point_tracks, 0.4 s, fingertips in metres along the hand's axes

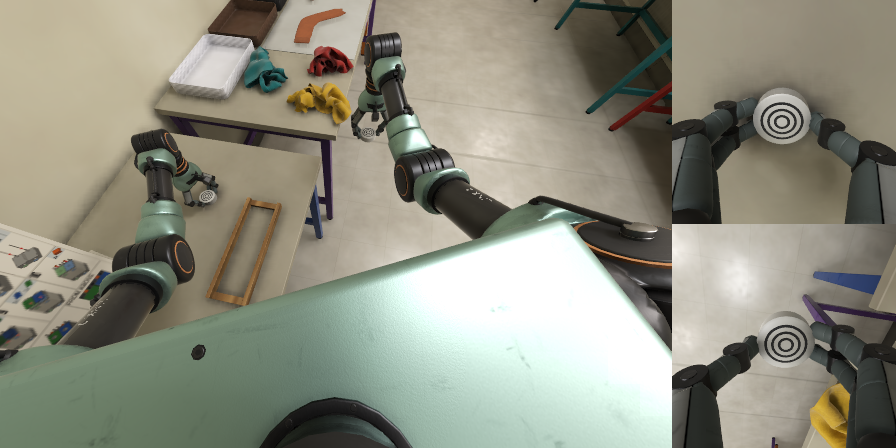R 108 -304 738, 0 42 91, -100 1 -1, 43, tips 0 -30 145, 12 31 146, -12 30 146. L -442 -94 763, 0 41 91, -32 86 -39, 43, tips 0 30 145, 12 -30 146, -12 -31 146. Base. Camera 675, 0 -42 -91
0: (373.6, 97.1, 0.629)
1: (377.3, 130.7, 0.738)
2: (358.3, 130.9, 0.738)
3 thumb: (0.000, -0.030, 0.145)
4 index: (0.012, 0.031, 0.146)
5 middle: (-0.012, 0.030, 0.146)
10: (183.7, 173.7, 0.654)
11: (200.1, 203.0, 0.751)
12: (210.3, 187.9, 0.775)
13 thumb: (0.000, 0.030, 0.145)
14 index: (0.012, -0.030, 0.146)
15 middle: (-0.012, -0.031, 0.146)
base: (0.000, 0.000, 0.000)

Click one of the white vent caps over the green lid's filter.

0: (373.6, 97.1, 0.629)
1: (375.1, 130.8, 0.738)
2: (360.6, 130.9, 0.738)
3 thumb: (0.000, -0.009, 0.139)
4 index: (0.012, 0.013, 0.142)
5 middle: (-0.012, 0.012, 0.141)
10: (176.7, 166.4, 0.624)
11: (196.0, 196.0, 0.724)
12: (204.2, 184.1, 0.743)
13 thumb: (0.000, 0.008, 0.138)
14 index: (0.012, -0.013, 0.141)
15 middle: (-0.012, -0.013, 0.141)
